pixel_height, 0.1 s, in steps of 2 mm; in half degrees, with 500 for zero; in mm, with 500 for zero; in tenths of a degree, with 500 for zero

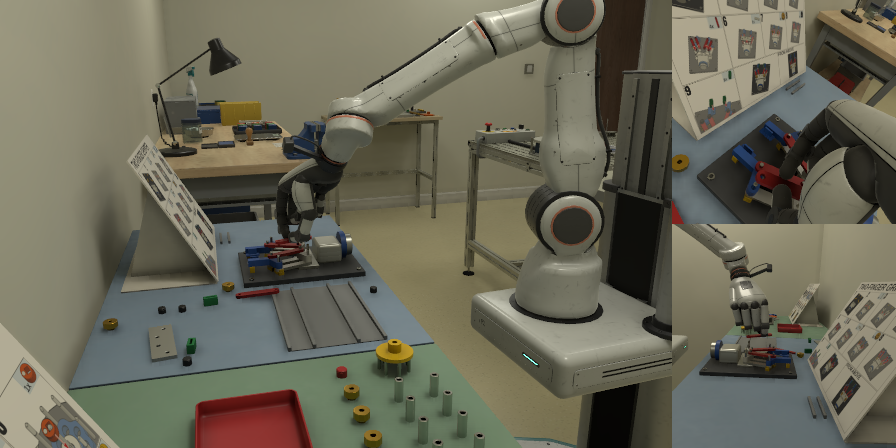R -102 366 1154, -17 98 -12, -48 2 87, 1, tips 24 50 155, 26 80 157, 9 64 89, -15 60 80, -31 60 73. Base. Camera 1264, -1 28 96, 100 2 0

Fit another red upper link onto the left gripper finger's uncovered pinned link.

R289241448501500500499t501510495i502490495m500500500r500500500l501500500 B500500500
